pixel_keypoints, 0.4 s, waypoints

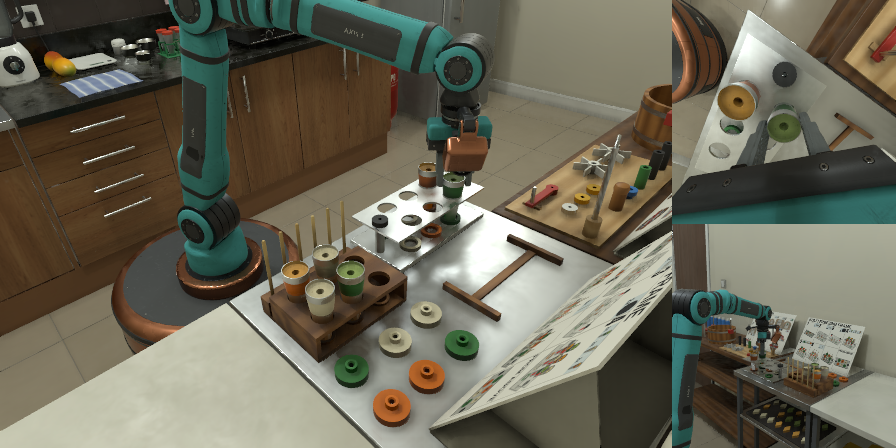R 231 -88 927, 5 83 56, 100 -1 -8, 43. Camera 570, -5 -82 -56

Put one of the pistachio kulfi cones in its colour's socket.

R621344499597432500635430498
